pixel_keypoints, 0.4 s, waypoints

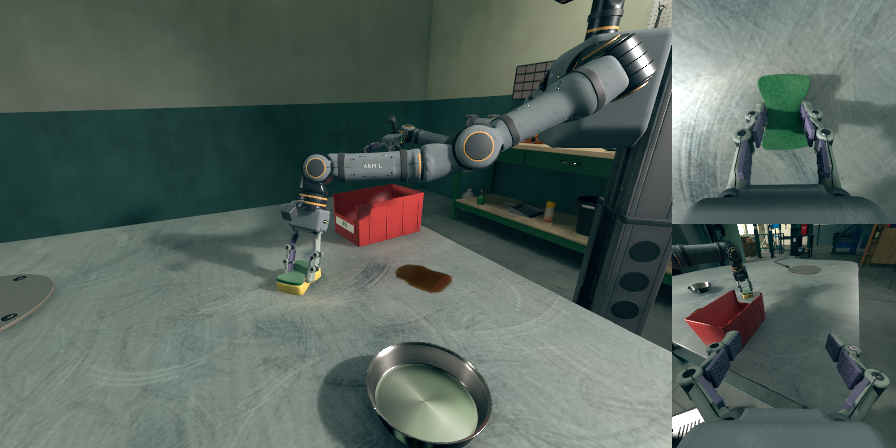R 161 -288 1219, -65 47 -59, -72 -16 67, 106. L -81 105 694, -19 98 6, -90 -20 38, 44. Camera 367, -4 -94 -35

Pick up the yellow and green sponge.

R556368495 L472480493451554491473564495
